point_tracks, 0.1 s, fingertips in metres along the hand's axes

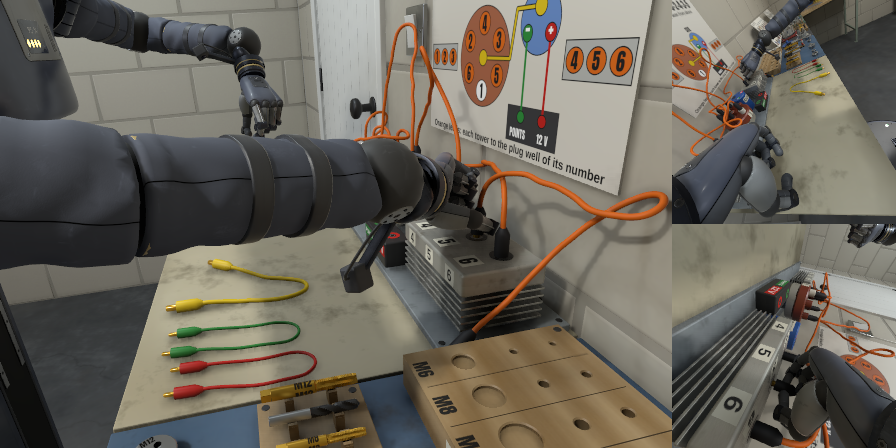R 186 -3 554, 90 30 33, -21 -35 91, 1, tips 17 35 105, 18 58 108, 6 45 63, -10 43 56, -22 42 51. L -174 -175 950, -8 96 28, -53 -28 80, 15, tips 17 -26 106, 17 -69 107, 6 -43 74, -10 -40 66, -21 -39 60. Base. Camera 321, -6 -93 -37
0: (403.5, 189.2, 0.515)
1: (490.9, 223.6, 0.544)
2: (481.8, 217.5, 0.564)
3 thumb: (0.017, 0.035, 0.105)
4 index: (0.018, 0.058, 0.108)
5 middle: (0.006, 0.045, 0.063)
6 ring: (-0.010, 0.043, 0.056)
7 little: (-0.022, 0.042, 0.051)
10: (254.2, 80.6, 0.916)
11: (249.1, 138.9, 0.964)
12: (255.5, 141.2, 0.936)
13 thumb: (0.017, -0.026, 0.106)
14 index: (0.017, -0.069, 0.107)
15 middle: (0.006, -0.043, 0.074)
16 ring: (-0.010, -0.040, 0.066)
17 little: (-0.021, -0.039, 0.060)
base: (0.000, 0.000, 0.000)

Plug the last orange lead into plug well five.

0: (404.1, 197.1, 0.518)
1: (490.5, 231.4, 0.548)
2: (482.1, 225.6, 0.566)
3 thumb: (0.021, 0.056, 0.093)
4 index: (0.023, 0.036, 0.093)
7 little: (-0.021, 0.041, 0.052)
10: (255.2, 80.7, 0.915)
11: (250.0, 139.1, 0.963)
12: (256.4, 141.4, 0.935)
13 thumb: (0.017, -0.025, 0.106)
14 index: (0.017, -0.068, 0.107)
